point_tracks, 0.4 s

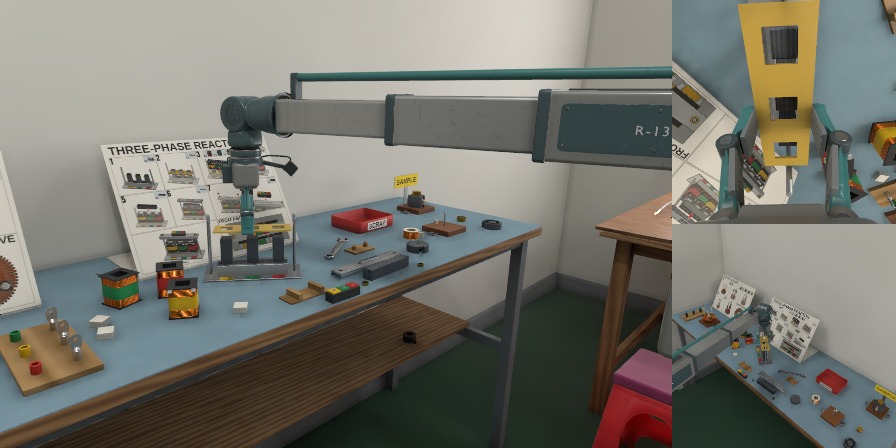R -185 1 1041, -1 96 26, 15 26 -95, 51. Base. Camera 384, 1 -97 -26
0: (245.0, 166.8, 1.010)
1: (247.3, 219.3, 1.075)
2: (246.6, 228.1, 1.008)
base: (0.000, 0.000, 0.000)

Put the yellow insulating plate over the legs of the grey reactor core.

0: (245.1, 170.7, 1.012)
1: (247.5, 223.6, 1.071)
2: (246.8, 231.0, 1.016)
